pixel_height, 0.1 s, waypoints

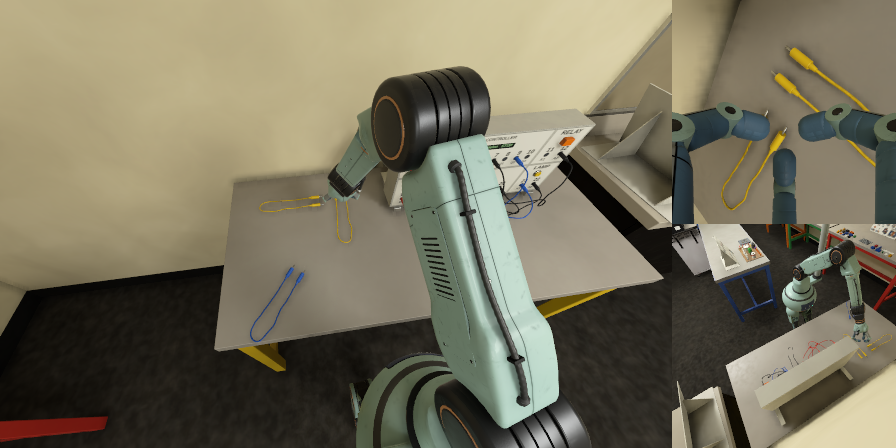R 12 651 611, -6 81 59, 8 59 -80, 24, tips 0 -20 132, 17 10 132, -17 10 133. Base. Head -9 54. Camera 762, 0 81 58, 100 0 0

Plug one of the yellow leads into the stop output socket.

R333194059505505501499t500499500i501500501m499500500 B500500500 E501500
